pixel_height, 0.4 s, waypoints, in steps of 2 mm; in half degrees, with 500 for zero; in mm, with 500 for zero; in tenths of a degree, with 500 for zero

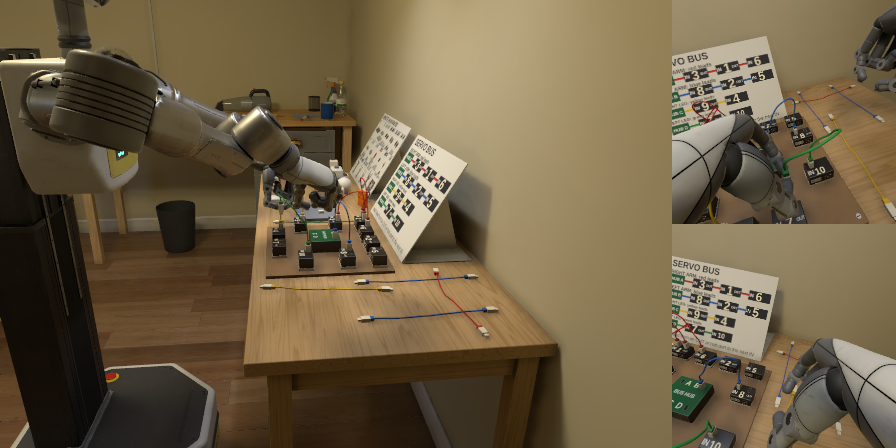R -39 328 984, -4 91 42, 100 2 4, 13, tips 16 30 122, 18 71 124, 7 47 80, -11 43 71. L -136 384 1144, 5 92 -40, -98 -2 -18, 0, tips 18 -40 122, 20 -63 123, 7 -48 68, -11 -46 60. Base. Camera 1285, 0 35 94, 100 -1 0

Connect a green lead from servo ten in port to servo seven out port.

R317204486499500500500t500500500i500500500m500500500r500500500 L280232418500500500500t504474487i505524484m500501501r500500500 B500500500
